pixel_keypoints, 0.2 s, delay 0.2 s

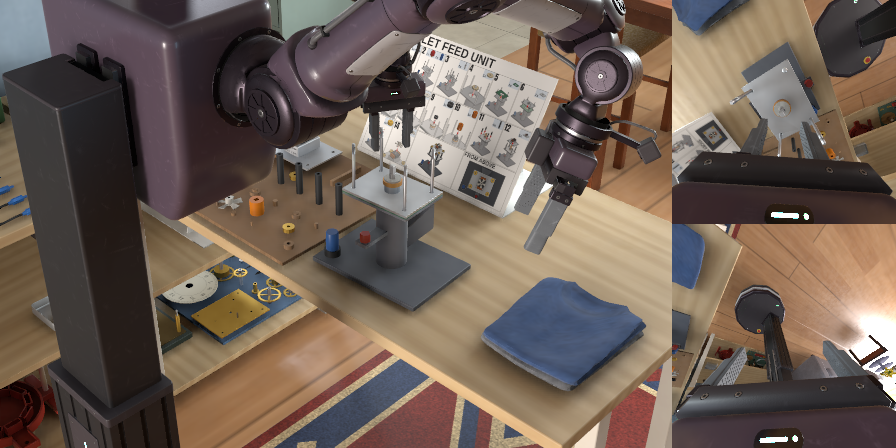R 244 -2 1278, -37 84 40, -6 41 -91, 110. L 98 -148 1824, 2 84 55, -97 14 -18, 46. Base. Camera 1914, -1 -83 -55

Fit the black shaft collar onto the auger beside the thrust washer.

R735372500686466500697529500 L534251502520350498548337505 B500500500
